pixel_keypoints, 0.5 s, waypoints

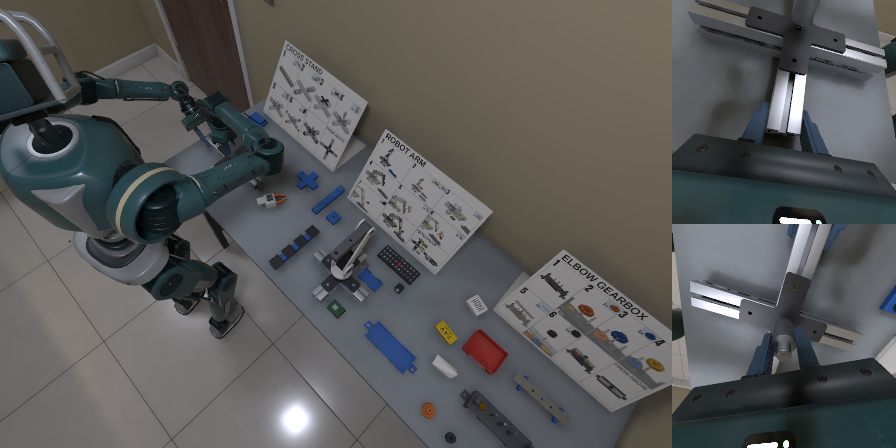R -384 -278 1308, -6 45 89, 25 -86 45, 29. L -481 -326 1414, 48 79 39, -71 61 -36, 40. Base. Camera 1158, 5 -45 -89

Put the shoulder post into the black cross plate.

R387353507392392509396381504 L358333499372379501382369498 B500500500
